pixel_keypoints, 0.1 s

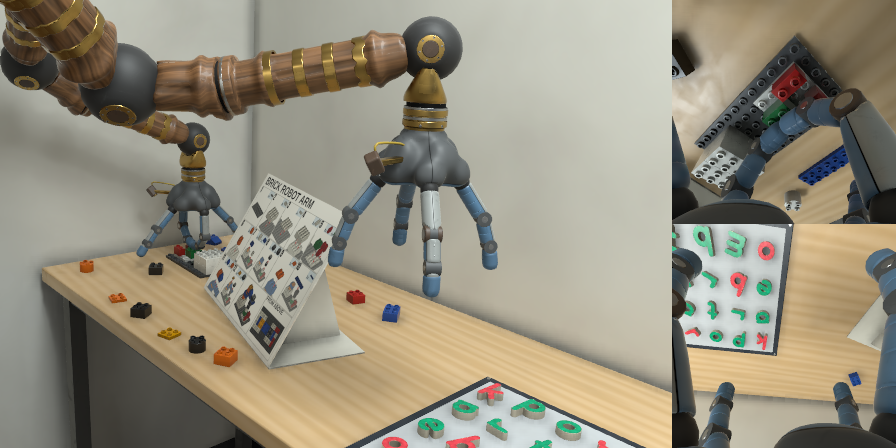R 109 46 931, -5 97 25, -9 -26 96, 195, tips 0 -110 179, 109 0 179, 0 109 179, -109 0 179. L -366 63 1706, -5 97 26, -62 -23 75, 0, tips 0 8 161, 140 0 163, 0 -7 161, -141 0 162. Base. Camera 540, 5 -97 -25

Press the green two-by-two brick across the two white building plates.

R583422501t500500500 L358473501356539501360542501t500498500i500500500m500505499r501500501 B500500500
